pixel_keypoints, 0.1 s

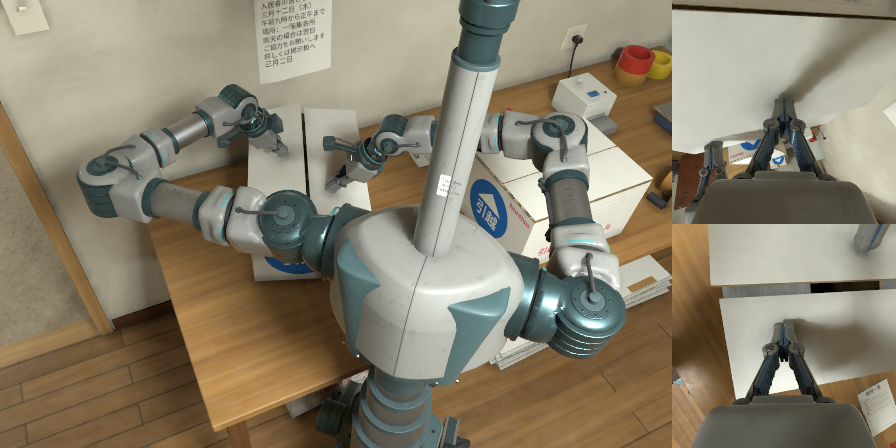R -7 -88 1355, -57 42 70, -1 -86 51, 0. L -131 -177 1416, 34 32 88, -17 -90 39, 0. Base. Camera 1218, 3 -66 -75

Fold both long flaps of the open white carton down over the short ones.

R525412509494455509494444509 L424363510446389510448404508 B500500500
